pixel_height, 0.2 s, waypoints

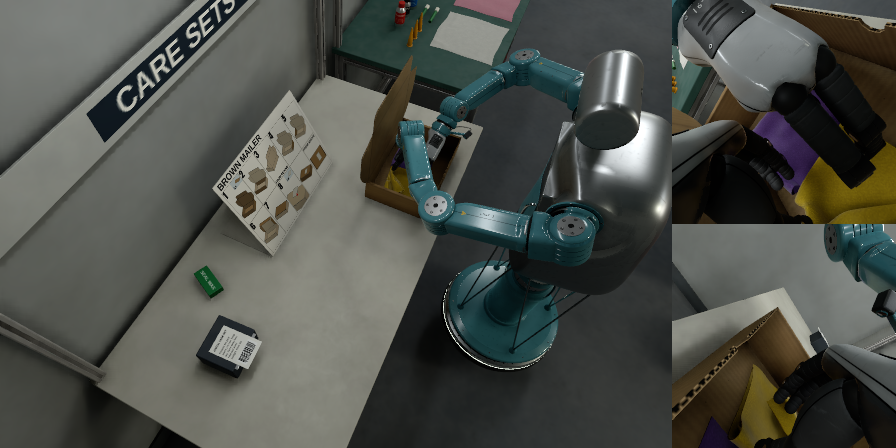R 280 1175 934, -34 93 -11, -42 -26 -87, 39, tips 15 20 125, 21 73 125, 4 74 125. L 210 1173 964, -33 94 -12, -42 -26 -87, 38, tips 15 -20 124, 21 -74 125, 4 -73 125. Base. Camera 1228, 0 85 52, 100 0 0

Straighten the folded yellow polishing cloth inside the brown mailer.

R427154112513505493500t500500500i500499500m500500500 L400158111515494493501t500500500i500499500m500500500 B500500500
